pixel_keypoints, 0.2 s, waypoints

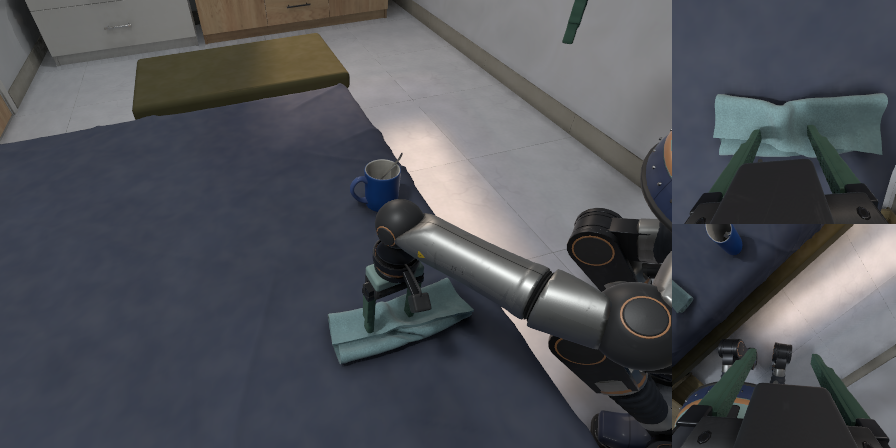R 443 -366 825, 3 73 68, 48 -61 63, 80. L 92 161 761, 2 71 71, 92 -30 27, 67. Camera 657, -4 -73 -68

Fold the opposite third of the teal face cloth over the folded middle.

R757118501730221500738194500 L559560478577614481532641481
